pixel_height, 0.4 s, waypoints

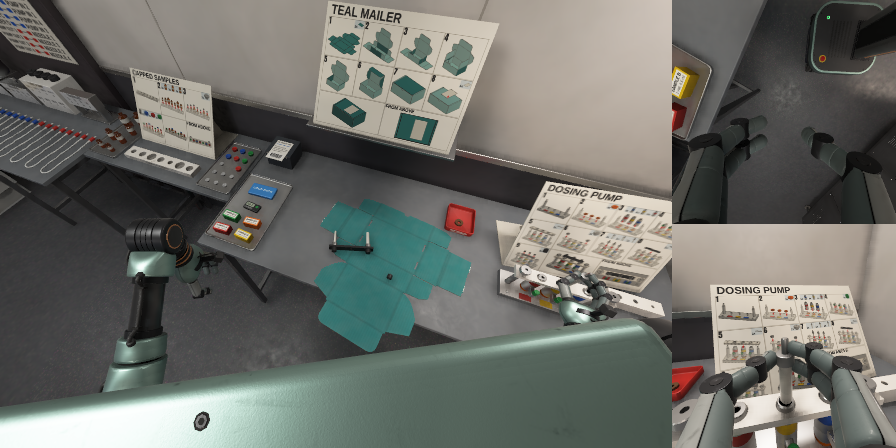R 659 640 241, 51 0 86, 86 -3 -51, 11, tips 0 -15 145, 12 12 146, -12 14 146. L -342 647 240, 0 100 0, 13 0 -99, 37, tips 0 28 146, 12 -26 147, -12 -26 146. Base. Head -7 57. Camera 807, 0 84 54, 100 0 0

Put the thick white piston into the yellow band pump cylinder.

R581278162500500500489t500514494i500491496m500488496 L208279160500500500499t500500500i500500500m500501500
